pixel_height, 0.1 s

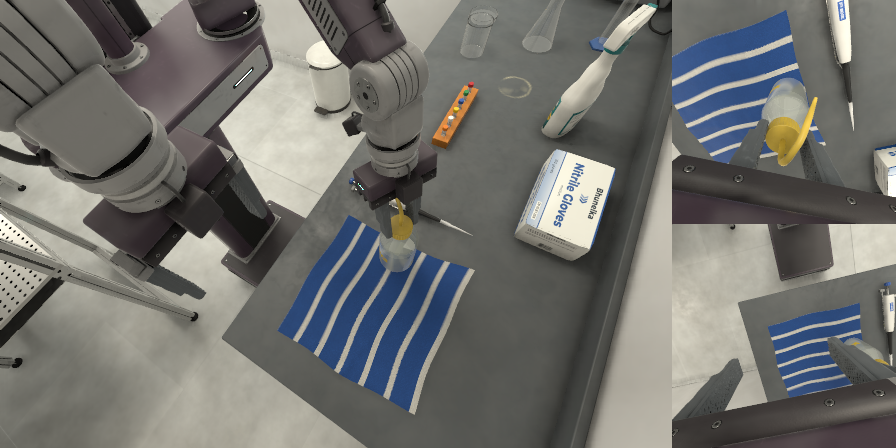R -174 336 147, 0 100 0, 53 0 85, 110. L 55 497 248, 9 98 -18, 88 0 47, 42. Camera 661, -10 89 45, 99 11 0

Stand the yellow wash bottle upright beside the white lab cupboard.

R224246325500500500500 L399217183500500500493
